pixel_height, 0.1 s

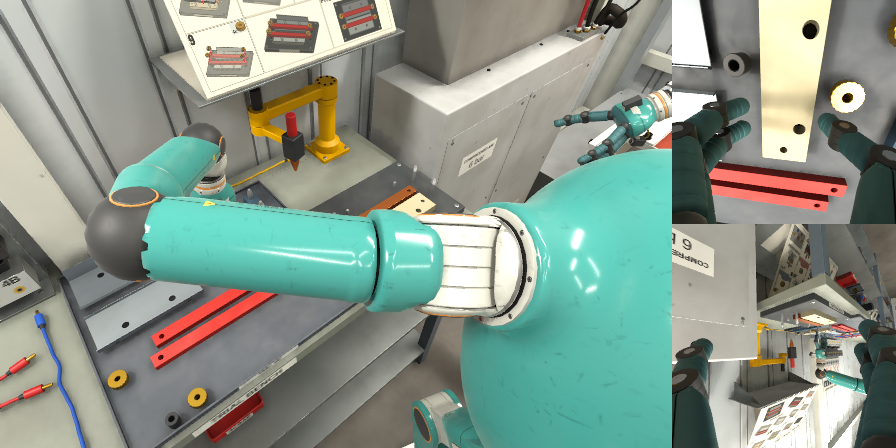R 526 532 728, -83 56 2, -2 0 -100, 126, tips 0 -75 146, 12 74 147, -12 74 147. L -242 639 530, -8 99 -7, 78 11 62, 61, tips 0 40 145, 12 -38 146, -12 -38 146. Base. Camera 683, 0 74 67, 100 0 0

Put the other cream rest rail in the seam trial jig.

R572140151500500500500t500500500i500500500m500500500 L218242037t500499500i500500500m500500500
